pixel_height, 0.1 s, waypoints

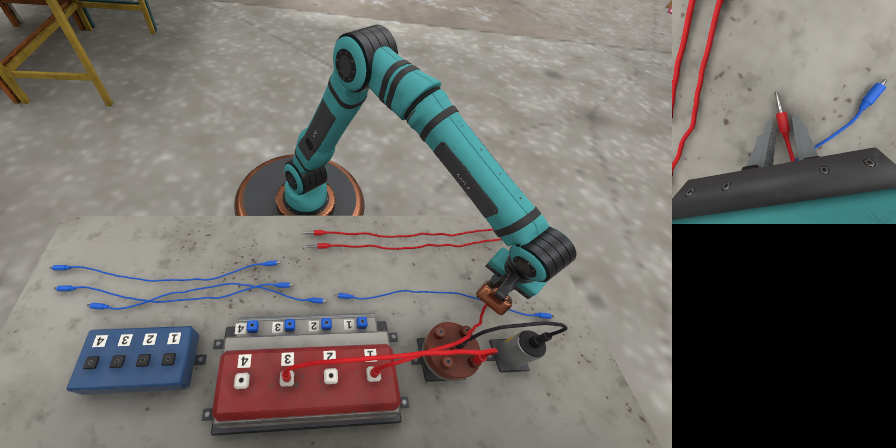R 470 698 347, 20 96 19, 69 0 -73, 24. Base. Camera 720, 6 81 59, 100 -8 0

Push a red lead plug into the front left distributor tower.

R499283017500500500499 B501501500
